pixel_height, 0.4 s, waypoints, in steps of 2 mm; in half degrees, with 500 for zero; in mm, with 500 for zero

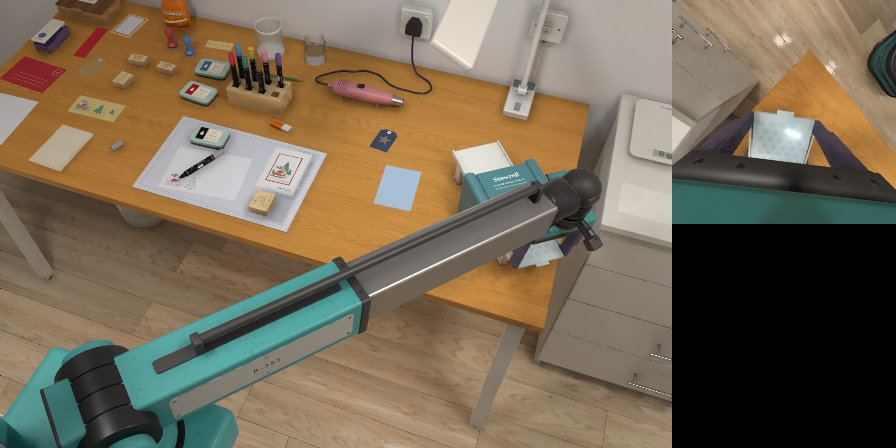R 431 1208 829, -3 99 12, -96 0 -27, 109. Camera 2036, -1 80 61, 100 2 0

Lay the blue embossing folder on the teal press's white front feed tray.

R539254414500500500519
